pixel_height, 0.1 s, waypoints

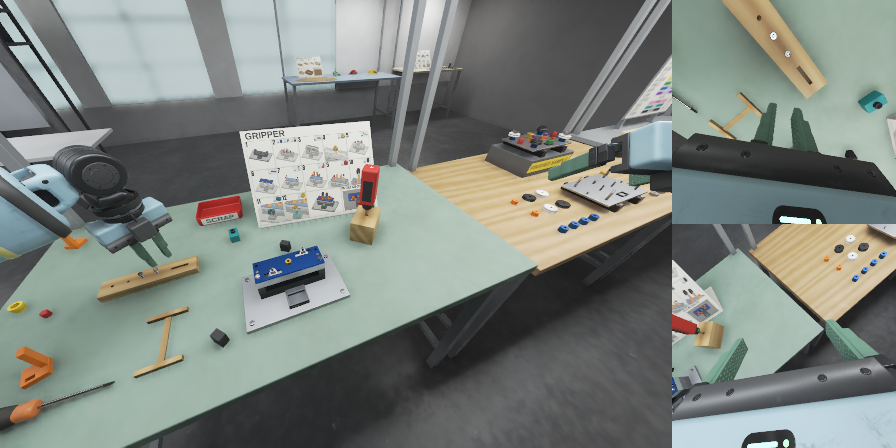R 423 173 326, 10 70 71, 99 0 -15, 110. L -395 376 334, 0 100 1, 50 0 86, 22. Base. Head 0 40. Camera 488, 0 64 76, 100 0 0

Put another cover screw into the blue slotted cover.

R597174315 L138255106500483500500 B500500500 E501500
